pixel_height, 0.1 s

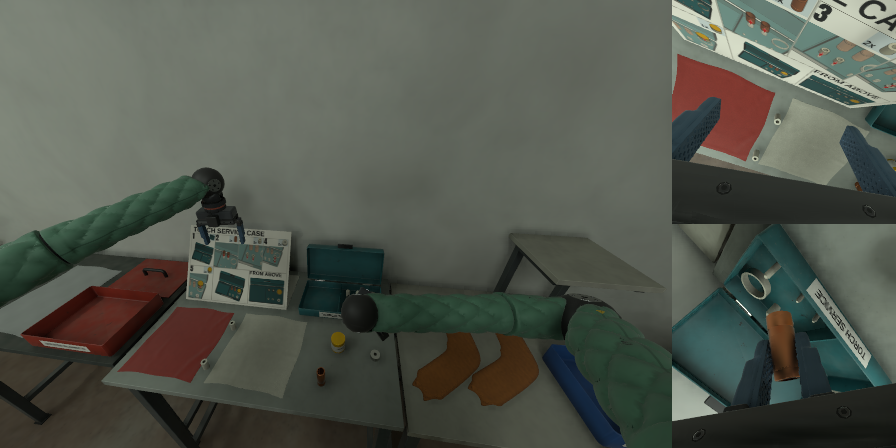R 75 591 505, 9 71 70, -52 64 -57, 22. L -384 432 648, 0 100 0, 100 0 5, 110. Camera 718, 0 49 87, 100 0 0

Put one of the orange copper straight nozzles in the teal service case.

R358301126502512511479 L224239285500500500500
